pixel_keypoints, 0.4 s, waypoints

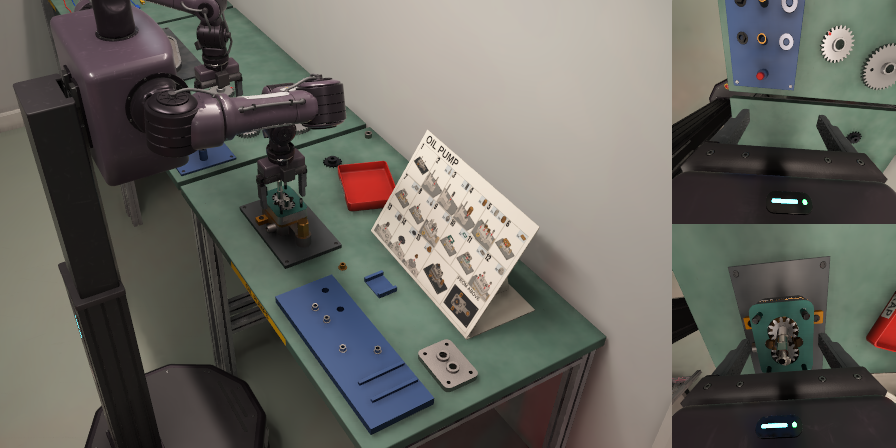R -135 -68 1964, 0 77 63, 87 -31 38, 98. L -315 -326 2110, 1 77 63, 87 -32 38, 98. Base. Camera 1256, 0 -77 -63

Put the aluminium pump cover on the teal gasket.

R445375479426445480468425480 L380262500404313500365329500 B500500500
